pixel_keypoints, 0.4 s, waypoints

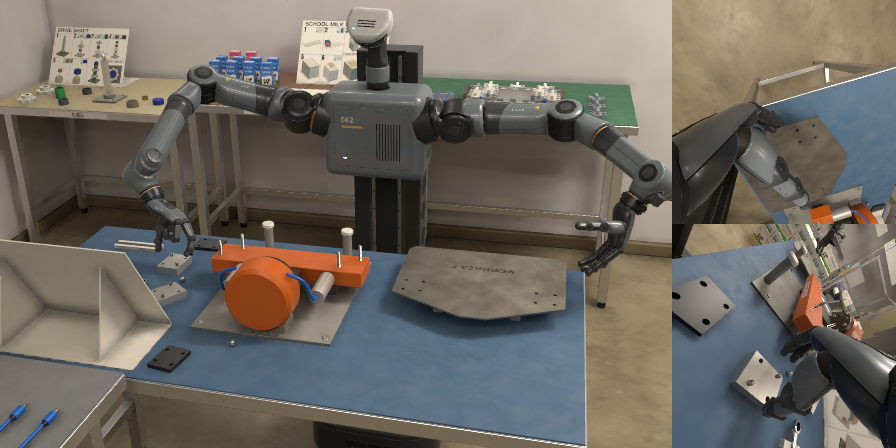R -433 66 2131, -7 99 12, 94 11 -32, 74, tips 17 2 124, 28 92 125, 6 93 125, -13 40 67. L 572 55 1840, -95 32 -2, -29 -86 -43, 96, tips 17 13 122, 29 -106 123, 6 -107 125, -18 -107 121. Base. Camera 990, -3 -91 -41

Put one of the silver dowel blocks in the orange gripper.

R341490509323552509356558509t500500500i500500500m500500500r500500500 Lt500500500i500500500m500500500r500500500 B500500500
